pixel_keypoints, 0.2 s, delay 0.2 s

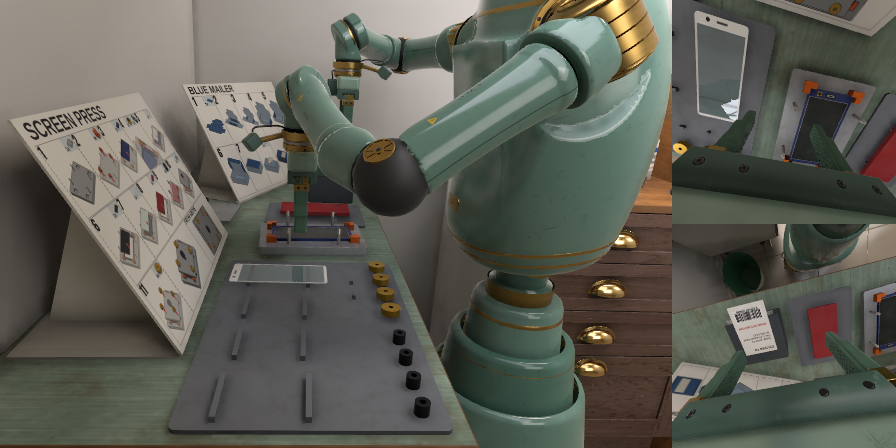R 21 -221 1168, -5 95 31, 5 31 -95, 110. L -63 -11 871, -5 95 31, -9 -32 94, 77. Base. Camera 334, 5 -95 -31

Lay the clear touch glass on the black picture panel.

R511279500 L447403405447499414445529404 B500500500
